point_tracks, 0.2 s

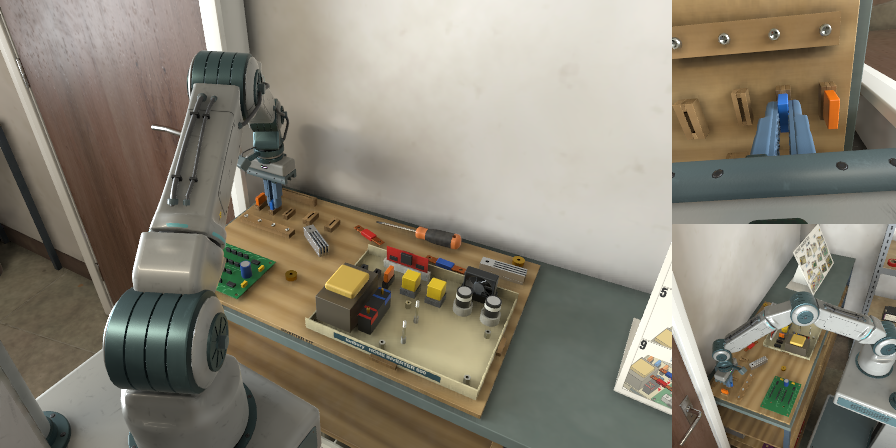R -150 -55 1236, 2 82 57, -87 -27 42, 8. Base. Camera 702, -2 -82 -57
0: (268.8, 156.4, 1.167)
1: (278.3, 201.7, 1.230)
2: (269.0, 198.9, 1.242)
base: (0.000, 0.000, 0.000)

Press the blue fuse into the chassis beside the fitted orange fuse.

0: (268.7, 153.7, 1.162)
1: (276.8, 198.9, 1.227)
2: (270.1, 196.9, 1.236)
